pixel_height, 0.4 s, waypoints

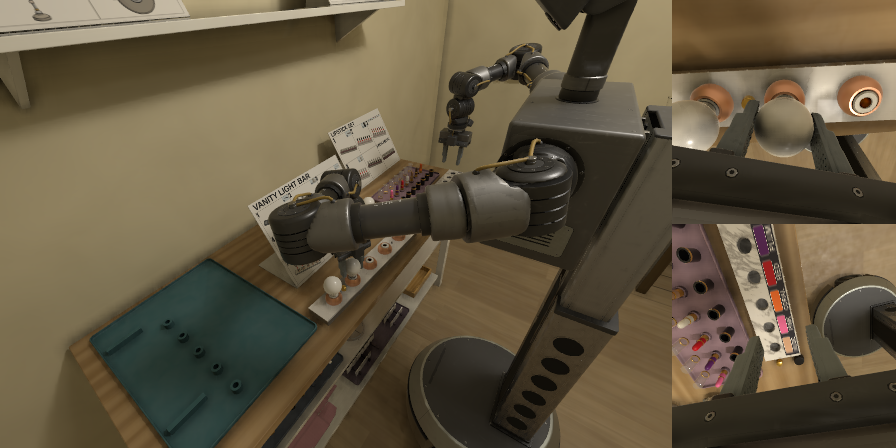R 430 541 1137, 0 100 0, 79 0 -61, 45. L 2 644 655, 0 100 0, 84 0 55, 51. Base. Camera 722, -4 59 81, 100 7 0

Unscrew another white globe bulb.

R450159181 L351268078500481500511
